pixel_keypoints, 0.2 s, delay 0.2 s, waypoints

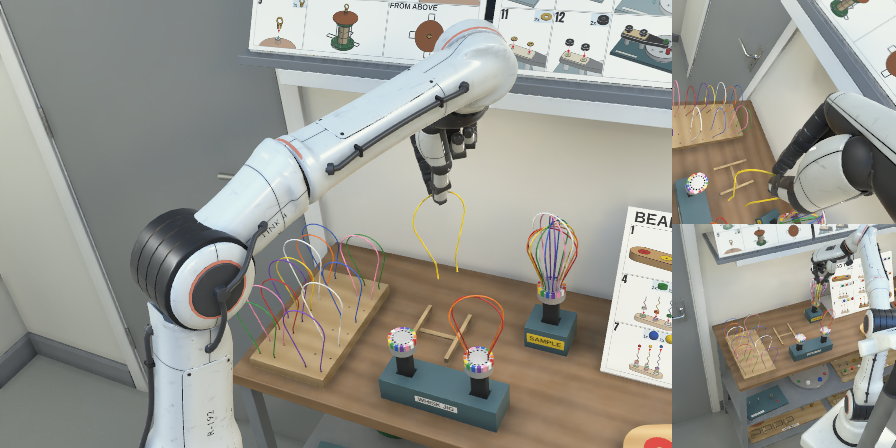R 151 -55 1213, 15 79 59, -23 -55 80, 0, tips 21 55 177, 24 75 179, 9 62 100, -14 57 89, -30 56 81. Base. Camera 1098, -14 -81 -57

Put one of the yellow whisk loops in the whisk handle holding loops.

R612340477620451478614442478t500503499i500497499m500500500r500500500l500500501 B500500500
